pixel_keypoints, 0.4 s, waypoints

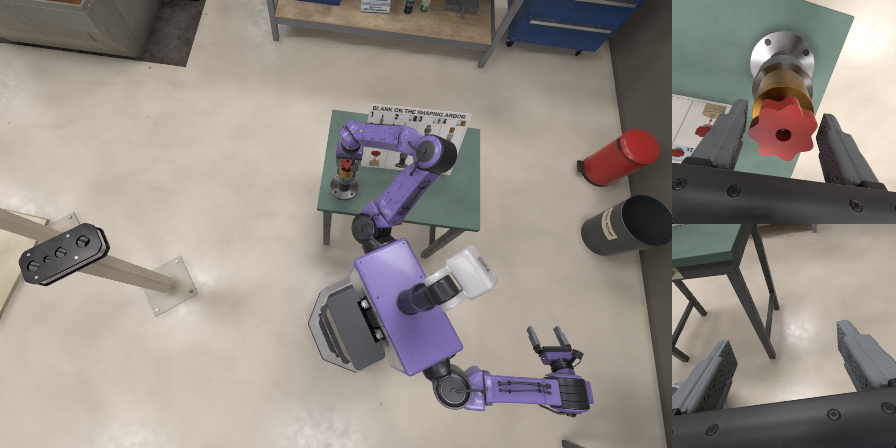R 790 405 1301, -1 -71 71, 100 1 3, 94. L 46 -240 1345, -5 30 95, -100 -7 -3, 65. Base. Camera 1448, 3 -30 -95

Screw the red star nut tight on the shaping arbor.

R720704500 L513384500504419492516396508 B500500500
